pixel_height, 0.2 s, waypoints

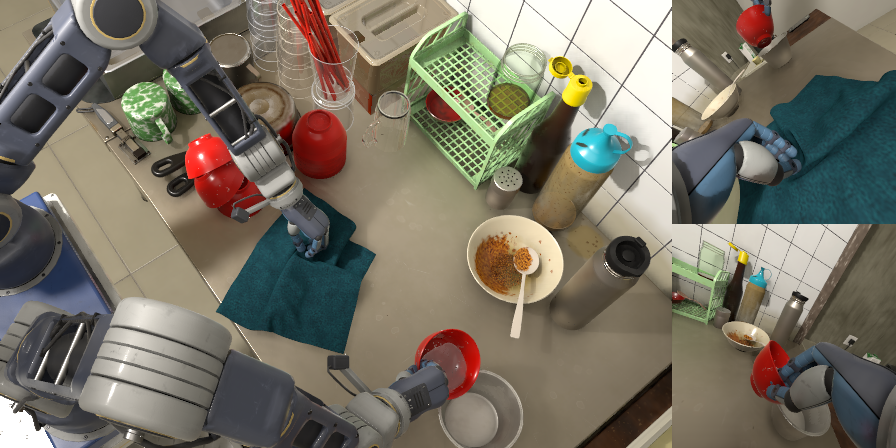R 131 932 220, 11 87 48, 95 -23 21, 0, tips 12 30 104, 18 40 104, 3 39 104, -11 41 102. L -49 1065 471, -9 98 -19, -91 0 42, 2, tips 13 -32 104, 18 -48 106, 4 -46 105, -11 -41 102. Camera 1090, 1 90 44, 100 -1 0

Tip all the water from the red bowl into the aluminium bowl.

R425372163515500512500t500524489i498482490m501496498r502496498 L303239061500500499501t499501501i500500499m500500500r501500500
